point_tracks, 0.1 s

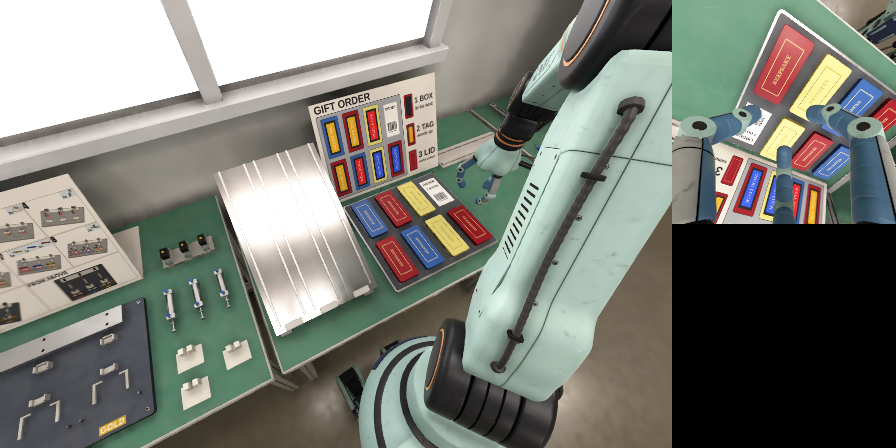R 366 -91 705, -1 56 83, -90 36 -26, 53, tips 0 -35 147, 29 17 147, -30 17 147. Base. Head -28 56. Camera 1516, 0 -56 -83
0: (499.4, 152.0, 0.606)
1: (486.2, 183.5, 0.715)
2: (464.8, 192.6, 0.696)
3: (0.000, -0.035, 0.147)
4: (0.029, 0.017, 0.147)
5: (-0.030, 0.017, 0.147)
base: (0.000, 0.000, 0.000)
head: (-0.490, 0.977)

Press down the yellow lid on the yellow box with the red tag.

0: (520.0, 153.4, 0.580)
1: (506.3, 184.6, 0.691)
2: (478.4, 196.9, 0.667)
3: (0.000, -0.049, 0.147)
4: (0.042, 0.024, 0.147)
5: (-0.043, 0.024, 0.147)
